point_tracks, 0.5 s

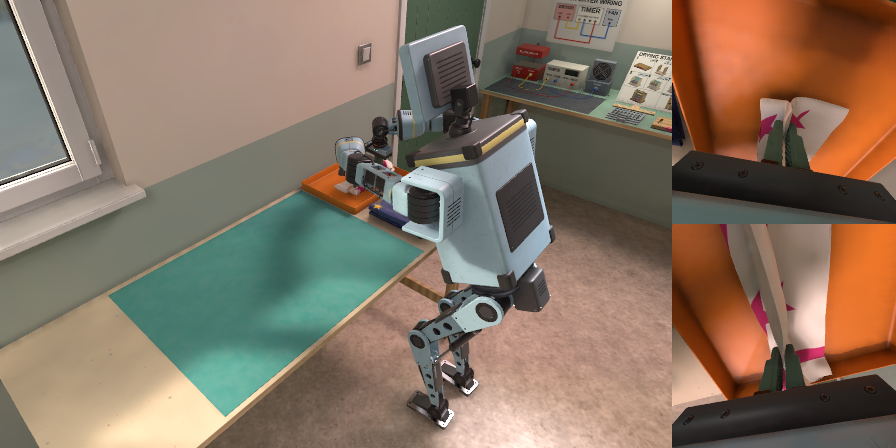R 195 -260 2122, 3 74 67, -73 -44 52, 6. L 79 -176 2033, 11 68 73, -73 -44 52, 6. Base. Camera 1091, -2 -81 -58
0: (378.4, 143.8, 2.042)
1: (379.7, 167.3, 2.116)
2: (375.3, 165.2, 2.129)
10: (350.7, 161.8, 1.945)
11: (350.9, 181.7, 2.040)
12: (355.3, 184.1, 2.026)
base: (0.000, 0.000, 0.000)

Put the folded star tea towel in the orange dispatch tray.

0: (377.7, 144.3, 2.042)
1: (378.9, 167.9, 2.115)
2: (374.7, 165.9, 2.127)
10: (349.8, 162.3, 1.943)
11: (350.2, 182.5, 2.036)
12: (354.2, 184.5, 2.024)
